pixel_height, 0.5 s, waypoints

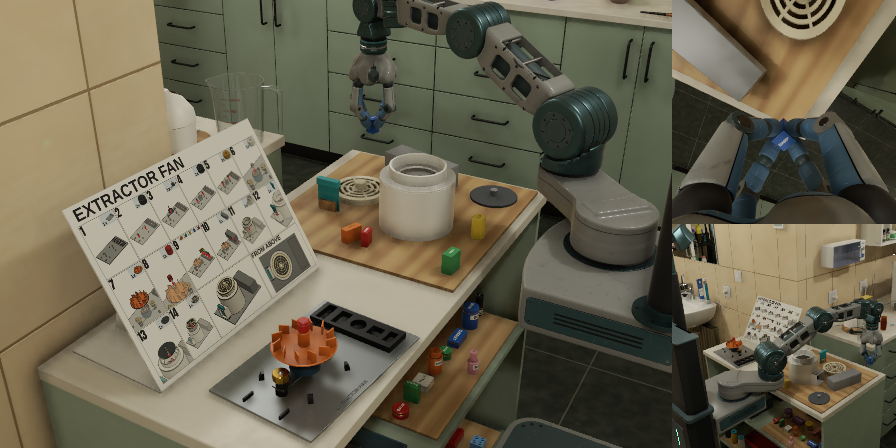R 74 689 1781, -1 100 0, -68 0 73, 16, tips 0 -17 157, 17 0 157, 0 18 157, -18 0 157. Base. Camera 797, -1 47 88, 100 1 0

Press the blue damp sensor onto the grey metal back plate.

R347129155500495500485t500515492i478500487m500476486r521500487 B500500500
